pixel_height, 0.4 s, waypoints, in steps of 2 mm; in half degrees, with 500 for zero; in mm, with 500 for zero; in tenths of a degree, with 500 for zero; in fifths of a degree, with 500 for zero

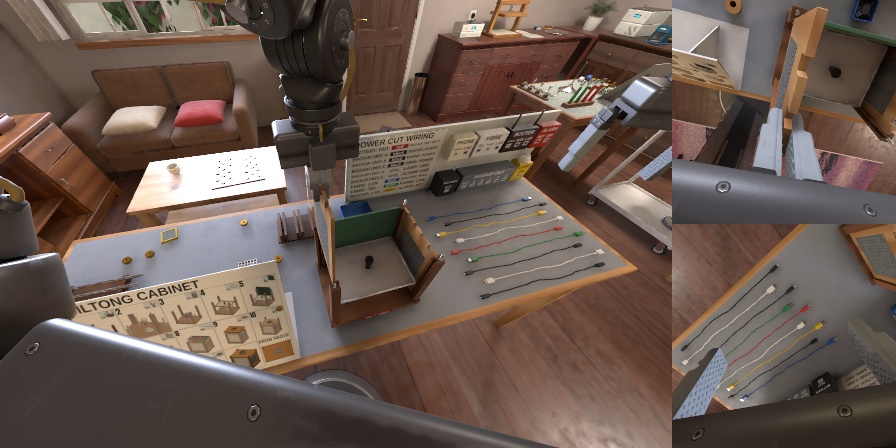R 450 222 309, 0 100 0, -98 0 21, 110. L -27 260 288, 0 100 0, 96 0 27, 5. Base. Head 12 50. Camera 1455, 0 77 64, 100 0 0

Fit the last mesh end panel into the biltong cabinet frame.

R608166616 L323241523500500500495 B500500500
